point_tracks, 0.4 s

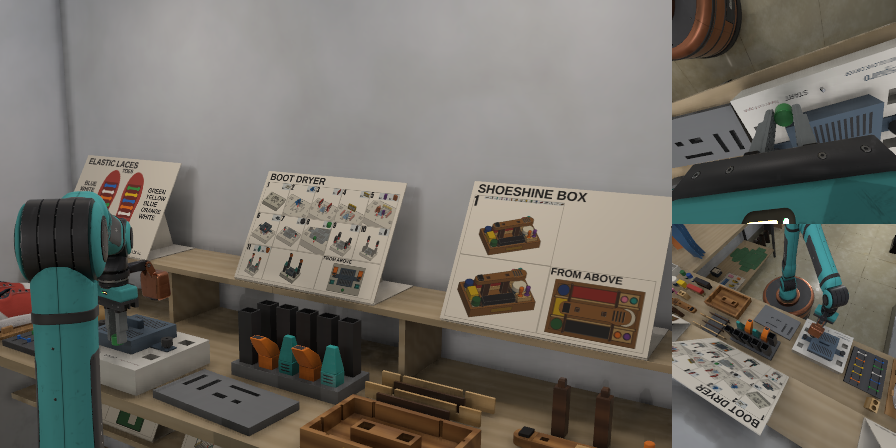R -489 251 1664, 0 98 19, -77 -12 62, 24. Camera 1461, 0 -98 -19
0: (112.9, 283.3, 1.641)
1: (122.0, 337.3, 1.651)
2: (110.4, 333.1, 1.678)

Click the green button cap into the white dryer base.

0: (93.7, 285.9, 1.677)
1: (100.0, 337.4, 1.695)
2: (94.3, 335.8, 1.706)
